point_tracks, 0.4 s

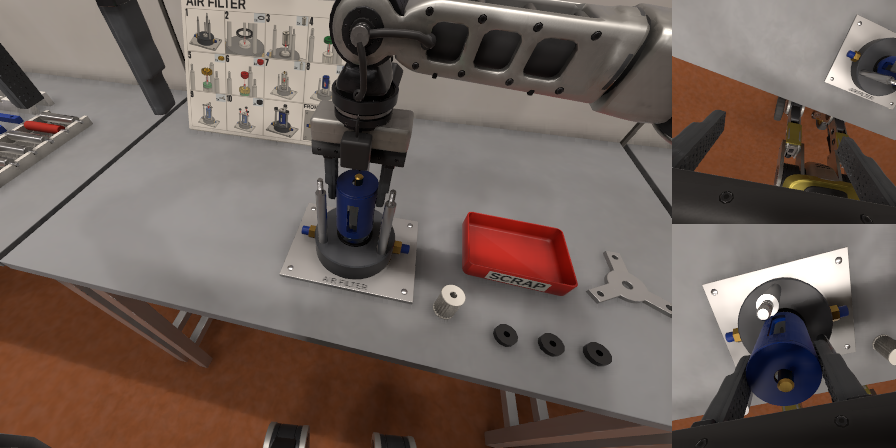R 30 -45 410, 0 64 77, 97 18 -15, 59. L -204 -108 234, 0 64 77, 100 7 -6, 110. Base. Head 5 50. Camera 424, 0 -64 -77
0: (362.0, 113.6, 0.318)
1: (329.4, 187.3, 0.416)
2: (383.1, 196.3, 0.404)
10: (-73.1, -148.1, 0.142)
11: (163.5, 94.8, 0.230)
12: (13.7, 88.5, 0.238)
base: (0.000, 0.000, 0.000)
head: (0.086, 0.873)

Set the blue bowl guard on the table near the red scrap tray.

0: (362.3, 105.3, 0.310)
1: (330.3, 182.5, 0.408)
2: (382.2, 191.0, 0.397)
head: (0.086, 0.871)
